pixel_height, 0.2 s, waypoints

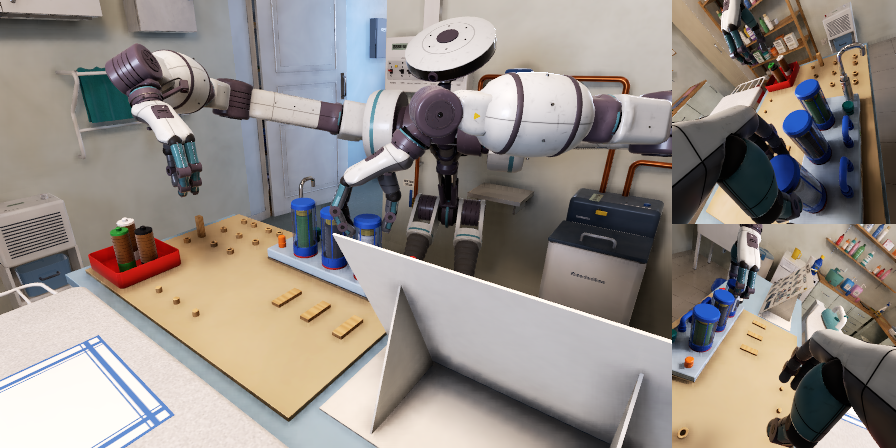R -330 248 844, 0 100 0, 63 0 -77, 55, tips 21 21 153, 30 96 155, 6 95 155. L 55 321 768, 0 100 0, 100 0 -4, 51, tips 23 -20 153, 30 -92 155, 6 -90 154. Base. Camera 479, -1 38 92, 100 2 0

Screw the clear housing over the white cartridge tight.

R182181231500500500501t500499500m500500500 L366223158500500500502t499501500i499497500m500497500 B500500500
